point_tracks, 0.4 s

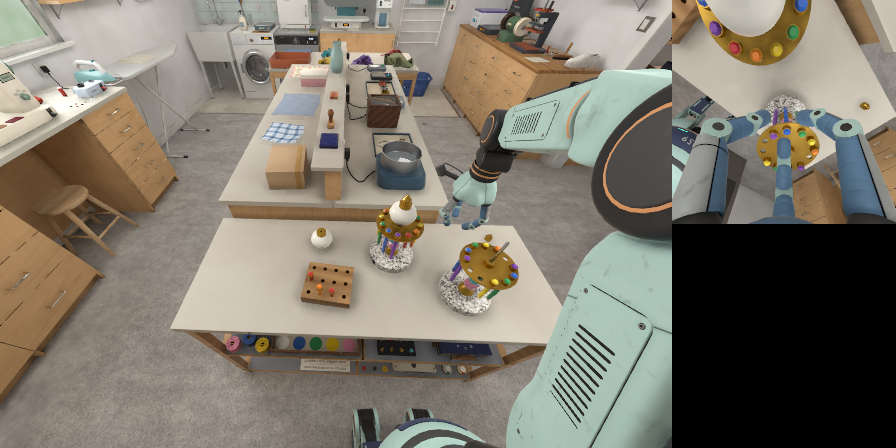R 326 -12 636, 0 65 76, 97 -19 16, 35, tips 0 -26 147, 22 13 147, -22 13 146. Base. Camera 742, 0 -66 -75
0: (475.7, 184.3, 0.545)
1: (446.6, 220.6, 0.632)
2: (464.5, 216.7, 0.641)
3: (0.000, -0.026, 0.147)
4: (0.022, 0.013, 0.147)
5: (-0.022, 0.013, 0.146)
base: (0.000, 0.000, 0.000)

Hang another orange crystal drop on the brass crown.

0: (434.6, 178.5, 0.536)
1: (410.1, 215.3, 0.625)
2: (429.8, 213.0, 0.630)
